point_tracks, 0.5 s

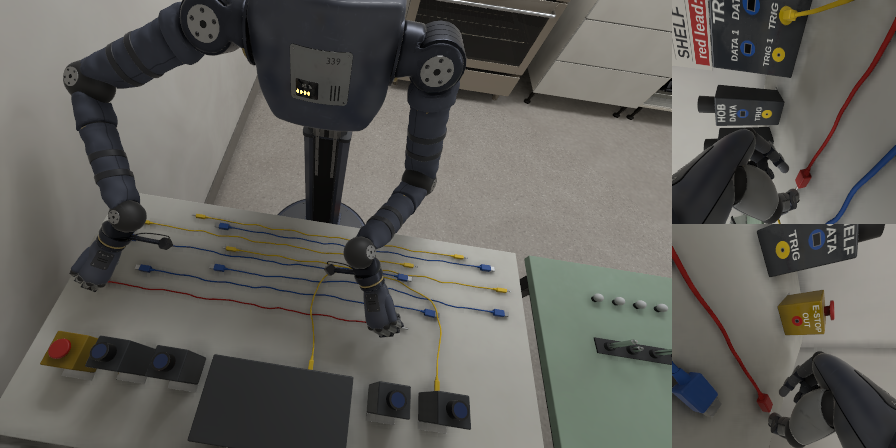R -607 133 810, -69 28 67, -13 86 -49, 12, tips 15 28 124, 15 66 125, 7 44 74, -10 40 66, -21 39 59. L 139 250 806, 58 48 66, 15 -86 49, 12, tips 15 -28 124, 15 -66 125, 6 -43 74, -10 -41 66, -22 -39 59. Base. Camera 850, 7 -48 -87
0: (105.2, 266.6, 0.730)
1: (98.4, 269.5, 0.818)
2: (92.1, 281.5, 0.802)
3: (0.015, 0.028, 0.124)
4: (0.015, 0.066, 0.125)
5: (0.007, 0.044, 0.074)
6: (-0.010, 0.040, 0.066)
7: (-0.021, 0.039, 0.059)
10: (365.6, 307.9, 0.727)
11: (390.7, 316.0, 0.814)
12: (389.9, 328.7, 0.798)
13: (0.015, -0.028, 0.124)
14: (0.015, -0.066, 0.125)
15: (0.006, -0.043, 0.074)
16: (-0.010, -0.041, 0.066)
17: (-0.022, -0.039, 0.059)
base: (0.000, 0.000, 0.000)

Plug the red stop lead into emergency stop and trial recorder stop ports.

0: (110.9, 270.5, 0.751)
1: (103.9, 272.8, 0.839)
2: (97.8, 284.4, 0.824)
3: (0.015, 0.029, 0.124)
4: (0.015, 0.066, 0.126)
6: (-0.010, 0.041, 0.066)
10: (363.8, 311.1, 0.747)
11: (388.4, 318.4, 0.834)
12: (387.8, 330.4, 0.819)
13: (0.015, -0.029, 0.124)
14: (0.015, -0.065, 0.125)
15: (0.006, -0.043, 0.075)
17: (-0.021, -0.039, 0.060)
